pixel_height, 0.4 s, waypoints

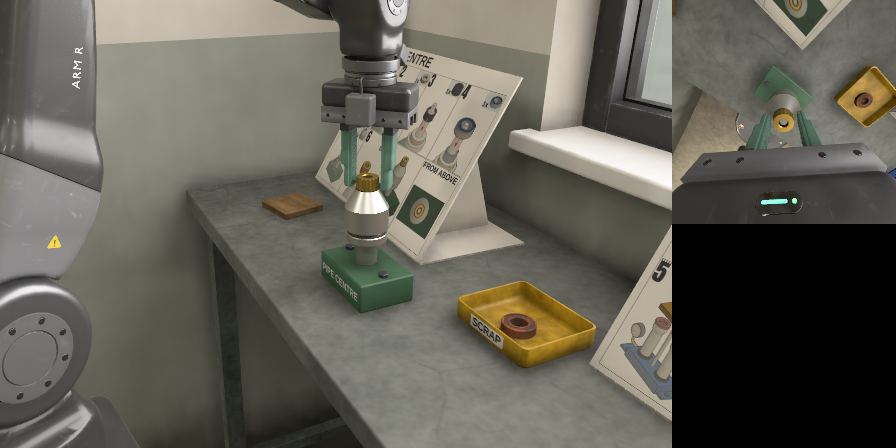R 42 266 776, 0 100 -1, 93 0 -37, 38. Base. Camera 425, 0 39 92, 100 0 0

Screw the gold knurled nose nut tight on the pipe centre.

R367177159501455500500 B500500500
